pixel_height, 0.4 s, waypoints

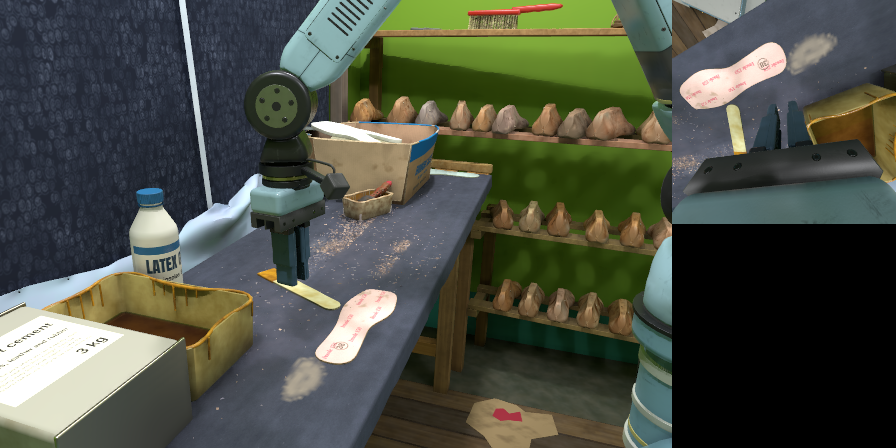R -58 292 681, 3 100 -2, -56 0 -83, 15. Camera 403, 0 31 95, 100 0 0

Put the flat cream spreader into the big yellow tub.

R320277044502528504541
